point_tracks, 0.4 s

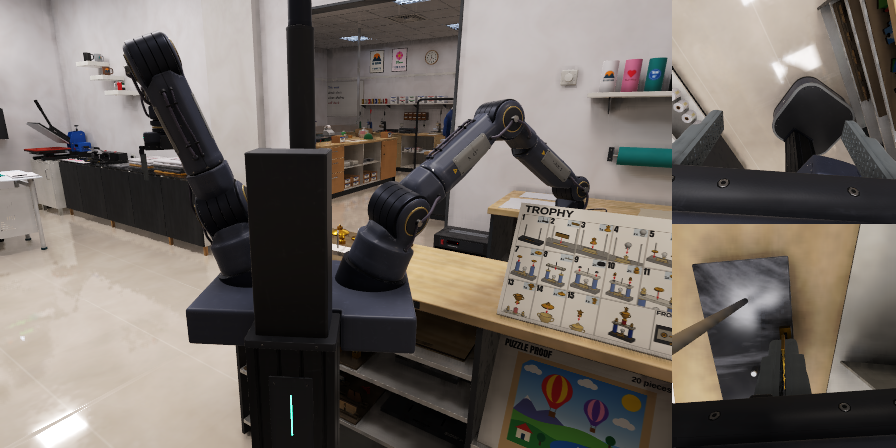R 655 119 1155, 9 97 23, -42 24 -88, 2. L -479 -141 1171, 0 96 27, 90 -12 41, 110. Base. Camera 1361, 0 -96 -27
0: (567.8, 223.9, 1.128)
1: (565.6, 263.7, 1.165)
2: (566.3, 266.3, 1.145)
10: (163.8, 131.1, 1.139)
11: (192.3, 172.4, 1.198)
12: (143.8, 175.3, 1.144)
base: (0.000, 0.000, 0.000)

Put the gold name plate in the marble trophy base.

0: (566.6, 225.3, 1.129)
1: (564.9, 265.1, 1.164)
2: (565.4, 267.4, 1.147)
10: (163.7, 131.1, 1.138)
11: (192.2, 172.3, 1.198)
12: (143.7, 175.4, 1.144)
